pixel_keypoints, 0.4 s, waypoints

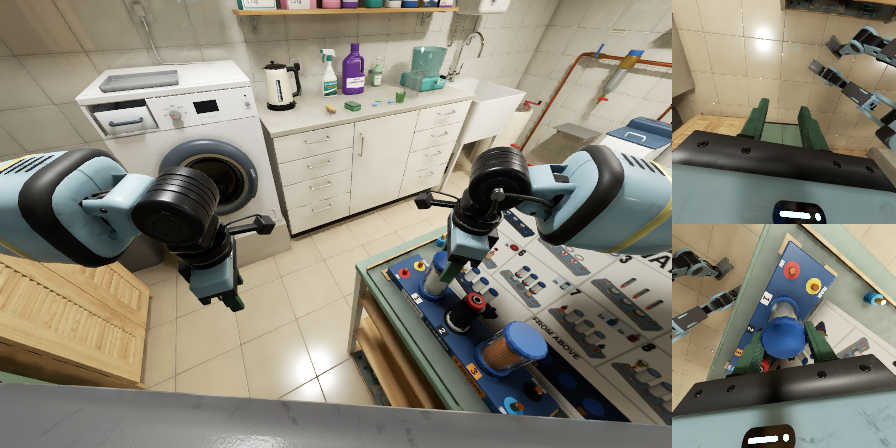R 229 84 464, 0 71 70, 33 -66 67, 55. L -183 125 411, 0 71 71, 32 67 -67, 42. Base. Head 3 45. Camera 1394, 0 -71 -71

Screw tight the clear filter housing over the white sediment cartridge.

R633497500598569530620548472 L374540500 B500500500
